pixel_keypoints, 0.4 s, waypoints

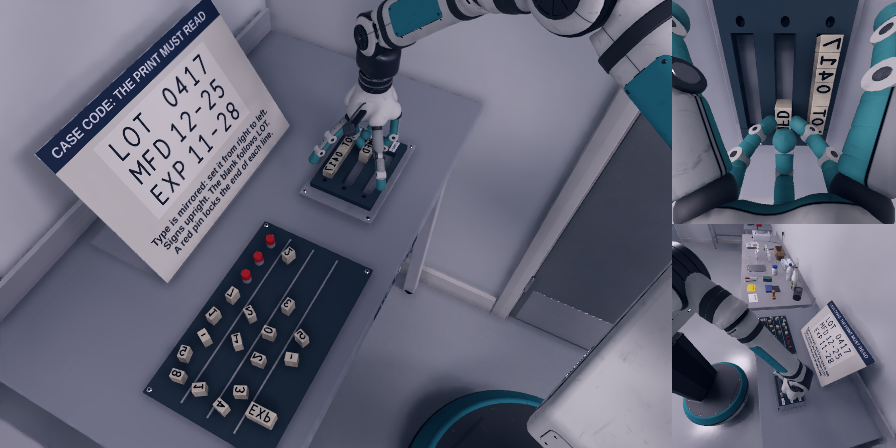R 62 -153 1074, -4 62 78, -15 -78 61, 87, tips 0 -119 127, 112 -36 129, 9 12 147, 13 -17 94, -15 -6 148. Base. Camera 849, 0 -55 -83

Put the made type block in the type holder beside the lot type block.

R536310500537414498526353502t500500500i500500500m505507500r500500501l492497500 B500500500
